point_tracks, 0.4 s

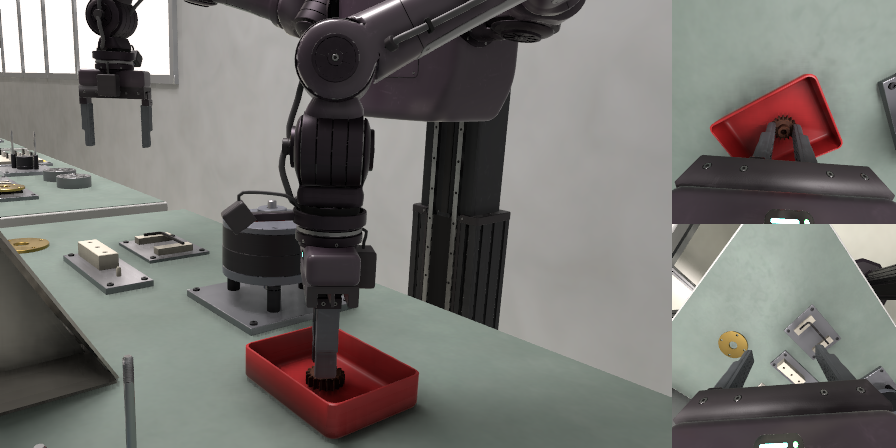R -389 -150 1060, -3 97 23, 100 3 3, 88. L -12 133 593, -4 98 22, -11 -22 97, 24. Base. Camera 293, 4 -97 -22
0: (113.8, 69.6, 1.033)
1: (86.6, 138.0, 1.058)
2: (147.8, 139.8, 1.061)
10: (327.7, 240.0, 0.567)
11: (321.1, 347.1, 0.614)
12: (324.9, 366.5, 0.571)
base: (0.000, 0.000, 0.000)

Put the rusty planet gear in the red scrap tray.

0: (113.7, 69.6, 1.033)
1: (86.5, 138.0, 1.058)
2: (147.8, 139.9, 1.061)
10: (327.4, 234.5, 0.566)
11: (320.6, 340.6, 0.617)
12: (325.1, 362.9, 0.567)
